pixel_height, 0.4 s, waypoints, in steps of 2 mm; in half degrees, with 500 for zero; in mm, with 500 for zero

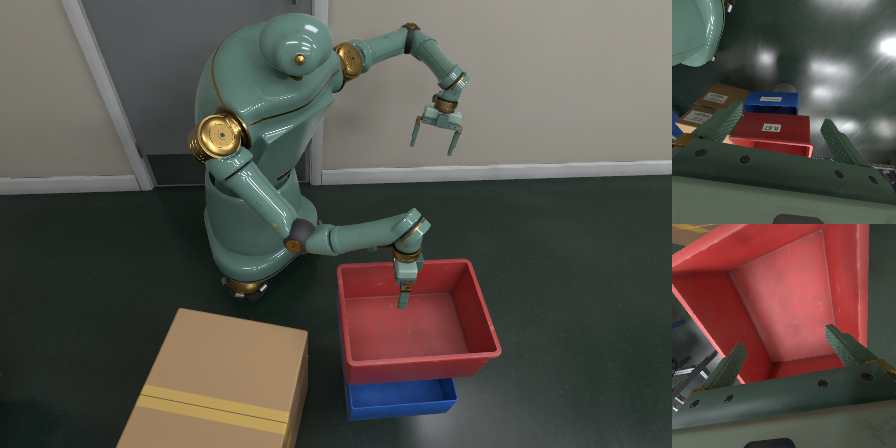R 220 949 578, 4 99 -15, 0 15 99, 110. L 353 862 1040, -14 93 -33, 98 8 -21, 110. Camera 1582, 4 77 64, 100 -6 0

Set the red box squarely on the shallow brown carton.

R408258303515490504500 L431146360500500500500
